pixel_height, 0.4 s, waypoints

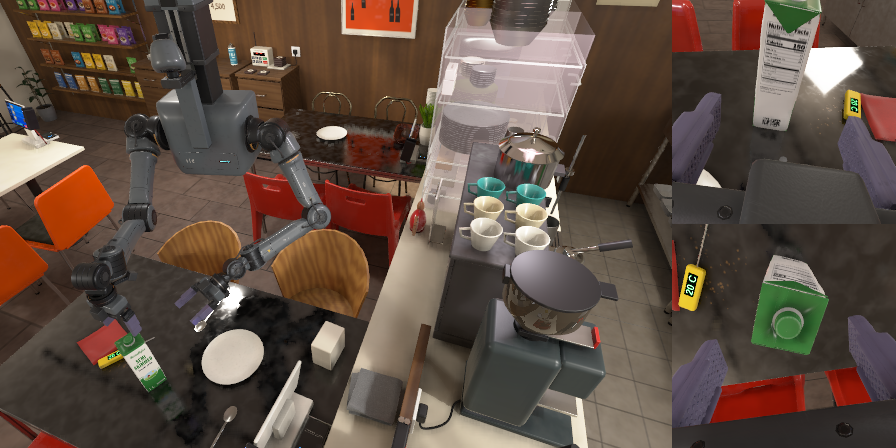R -653 918 672, 0 100 0, 94 0 -35, 94. L -527 1023 798, -67 26 -70, -72 0 69, 94. Base. Camera 1212, -2 63 77, 100 3 0

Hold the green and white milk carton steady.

R121324293 L183315183 B500500500
